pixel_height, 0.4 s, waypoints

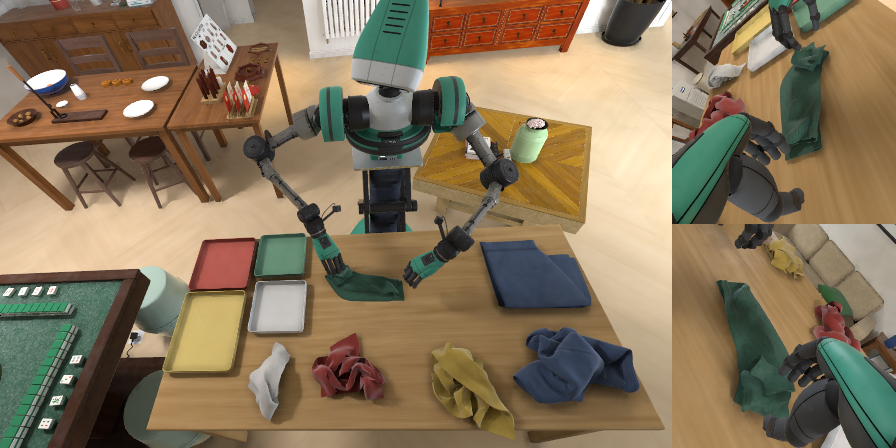R -102 1043 625, 5 100 -9, 51 -10 -85, 49, tips 15 15 124, 21 79 125, 4 79 125, -12 79 122, -27 82 110. L 190 1019 547, 0 100 0, 97 0 24, 44, tips 15 -17 124, 21 -76 125, 4 -77 125, -12 -76 122, -28 -79 109. Base. Camera 1108, -7 79 61, 100 9 0

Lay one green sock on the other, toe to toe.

R335265047489503493501t500500500i500500500r500500500l500500500 L424274094501529500501t500500500i500500500m500500500r500500500l500500500 B500500500
